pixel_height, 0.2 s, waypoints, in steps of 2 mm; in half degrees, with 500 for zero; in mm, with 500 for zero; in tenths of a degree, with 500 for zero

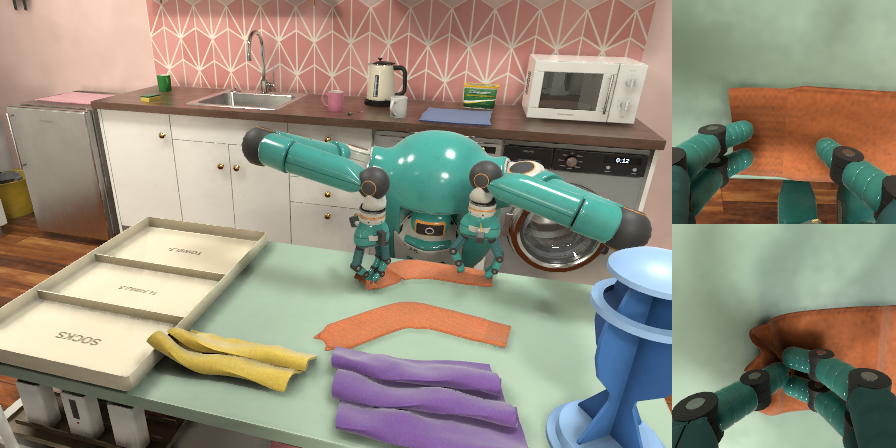R 85 591 1018, 0 100 0, 83 0 56, 0, tips 0 -5 142, 12 7 145, -12 6 145. L 343 583 1045, 2 100 0, -95 2 31, 46, tips 0 33 146, 12 -31 146, -12 -31 147. Base. Camera 1408, 0 41 91, 100 -1 0

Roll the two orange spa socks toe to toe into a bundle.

R369276408t500517490i500484492m500485493 L474270409500500500504t500502500i500497500m500497500
